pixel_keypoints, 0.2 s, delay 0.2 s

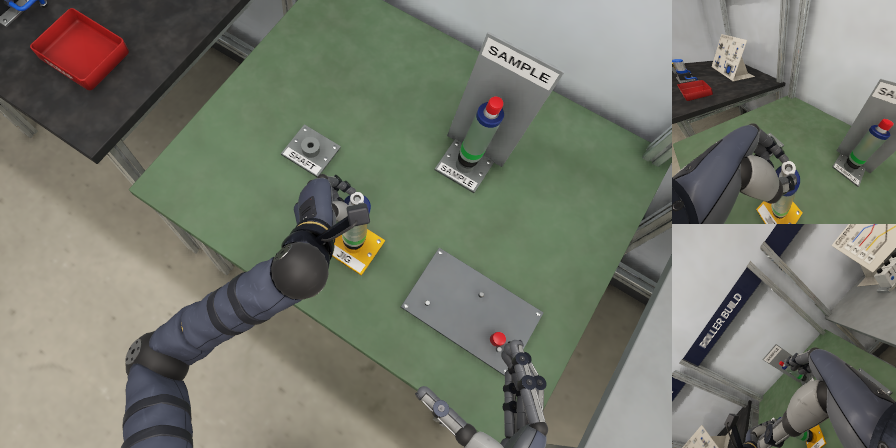R 149 163 574, -43 -81 40, 90 -35 27, 96, tips 15 -12 123, 21 106 124, 4 106 125, -13 107 122, -28 104 102. L 30 -39 862, 58 -2 81, 46 83 -31, 7, tips 16 -32 124, 15 -64 125, 7 -44 67, -10 -42 60, -21 -41 54. Camera 1052, 0 -34 -94

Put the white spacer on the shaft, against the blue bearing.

R699874500 L472463508520473508514458506t500494499i501506499m500500500r500500500l501501500
